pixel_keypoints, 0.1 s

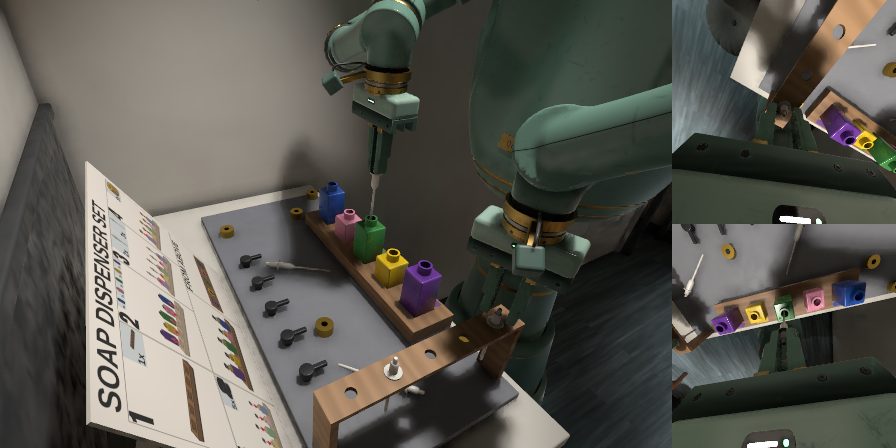R 69 -100 631, -4 84 54, -48 -49 73, 9. L 209 106 478, -4 84 54, -75 -38 54, 22. Base. Camera 493, 4 -84 -54

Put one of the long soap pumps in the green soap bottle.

R546325525542434527535426517 L689519516644621513676646514 B500500500
